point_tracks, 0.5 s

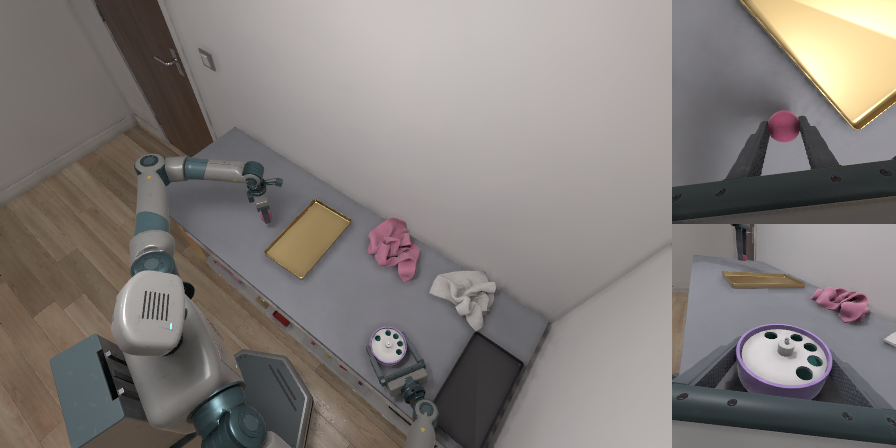R 175 413 1233, -33 -56 76, 94 -30 18, 123. L -291 -36 1483, 2 55 83, 31 79 -53, 46. Base. Camera 1283, -1 -56 -83
0: (401.9, 372.6, 1.142)
1: (366.6, 349.7, 1.220)
2: (404.1, 334.8, 1.246)
10: (259.5, 196.6, 1.383)
11: (266.8, 220.6, 1.466)
12: (263.4, 208.2, 1.501)
base: (0.000, 0.000, 0.000)

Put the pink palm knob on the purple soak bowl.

0: (402.0, 372.7, 1.141)
1: (368.1, 349.1, 1.220)
2: (402.8, 335.4, 1.245)
10: (279.9, 215.4, 1.323)
11: (287.9, 237.5, 1.410)
12: (280.6, 227.9, 1.436)
